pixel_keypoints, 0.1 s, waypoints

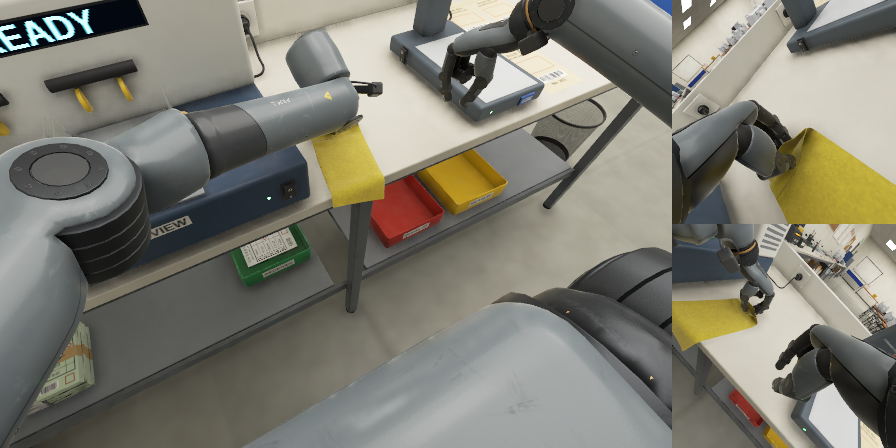R 217 -228 587, 0 57 82, -68 -60 42, 4, tips 17 32 124, 25 61 125, 6 44 75, -13 40 67. L -5 -212 693, 1 53 85, -3 85 -53, 16, tips 17 -31 123, 25 -63 124, 6 -63 124, -13 -41 66. Head -28 56. Camera 1275, 0 -56 -83

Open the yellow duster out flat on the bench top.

R645199498627312496614301500t500499500i501500499m500500500r500500499 L495263491495354490497333495t500503500i500497500m500497500r500500500 E501500
